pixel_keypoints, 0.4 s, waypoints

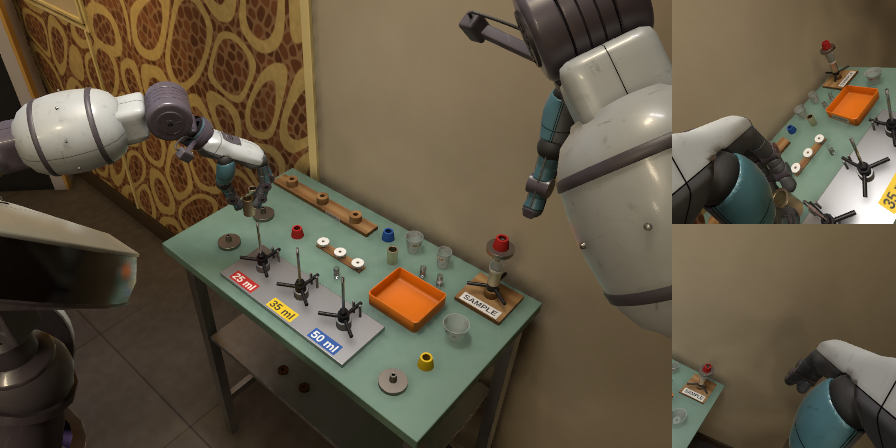R 269 -53 668, 2 77 63, 75 -43 50, 119, tips 21 -13 152, 30 130 154, 6 130 155. L -184 -51 1214, 2 78 63, -92 27 -30, 17, tips 22 -38 153, 33 -75 154, 8 -76 154. Base. Camera 934, -2 -77 -63

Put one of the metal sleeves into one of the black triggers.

R760285500t500500500 L411396500413471502423466498t500495499i500502500m500503499 B500500500
